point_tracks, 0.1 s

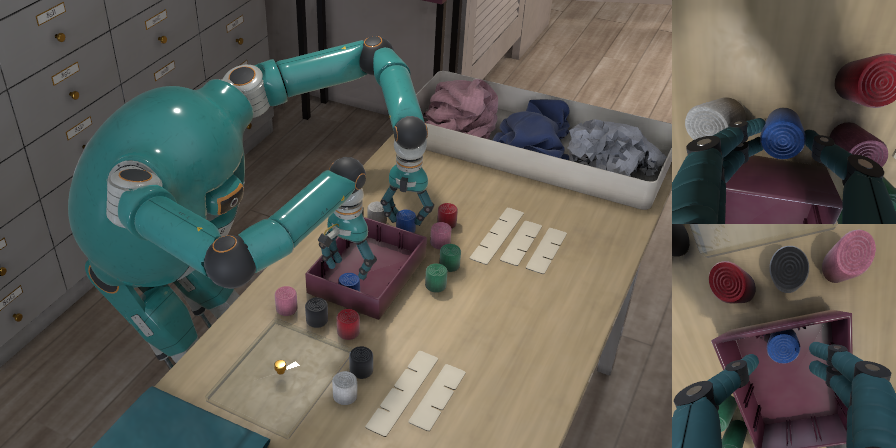R 26 89 1787, 2 78 62, -79 -37 49, 55, tips 0 -37 145, 12 35 147, -12 36 147. L 167 -17 1992, 1 78 63, 93 23 -30, 39, tips 0 29 146, 12 -28 147, -12 -27 146. Base. Camera 1262, -2 -79 -62
0: (346.8, 220.7, 1.712)
1: (361.8, 272.2, 1.768)
2: (333.4, 258.3, 1.805)
3: (0.000, -0.037, 0.145)
4: (0.012, 0.035, 0.147)
5: (-0.012, 0.036, 0.147)
10: (407.7, 174.1, 1.917)
11: (417.6, 218.4, 1.983)
12: (393.8, 212.9, 2.001)
13: (0.000, 0.029, 0.146)
14: (0.012, -0.028, 0.147)
15: (-0.012, -0.027, 0.146)
base: (0.000, 0.000, 0.000)

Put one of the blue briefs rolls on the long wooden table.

0: (347.7, 228.1, 1.724)
1: (362.6, 279.1, 1.780)
2: (334.1, 265.1, 1.817)
4: (0.012, 0.036, 0.147)
5: (-0.012, 0.037, 0.147)
10: (407.7, 174.5, 1.917)
11: (417.5, 218.8, 1.984)
12: (393.9, 213.2, 2.001)
13: (0.000, 0.030, 0.146)
15: (-0.012, -0.028, 0.146)
